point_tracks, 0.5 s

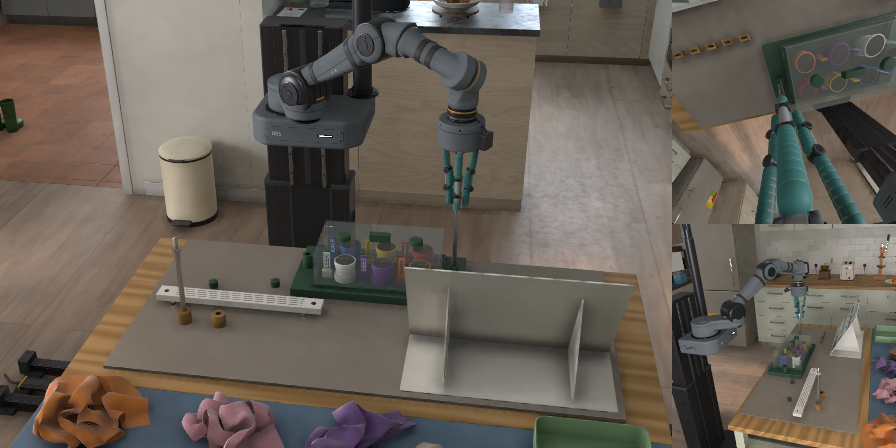R 273 -53 1957, 2 88 48, -94 18 -29, 26. Base. Camera 1141, -2 -88 -48
0: (459.2, 150.5, 1.899)
1: (465.6, 197.6, 1.963)
2: (447.3, 201.1, 1.950)
base: (0.000, 0.000, 0.000)

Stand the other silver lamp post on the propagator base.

0: (441.2, 128.5, 1.864)
1: (450.1, 177.0, 1.929)
2: (428.0, 181.0, 1.914)
